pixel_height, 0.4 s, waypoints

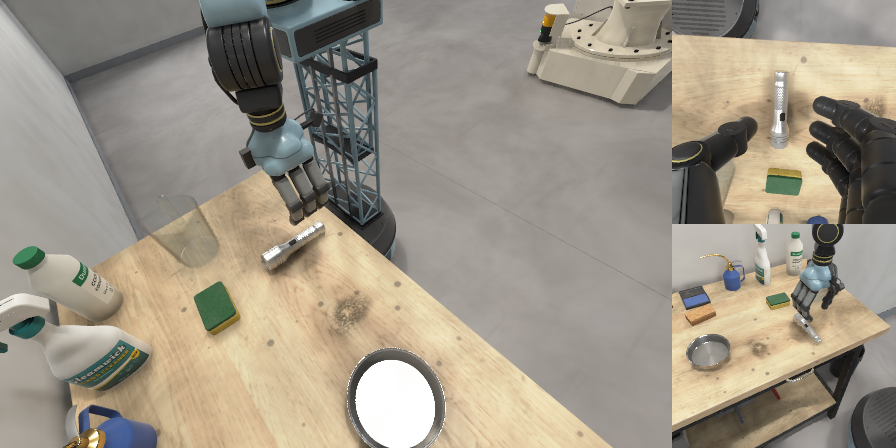R -142 428 443, 0 100 0, 63 0 -77, 59, tips 0 -43 176, 30 40 178, 0 40 178, -30 40 178. Camera 581, -10 76 64, 99 13 0

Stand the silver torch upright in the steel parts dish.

R296213104500500500501t500499500i500500500m500500500r500500500
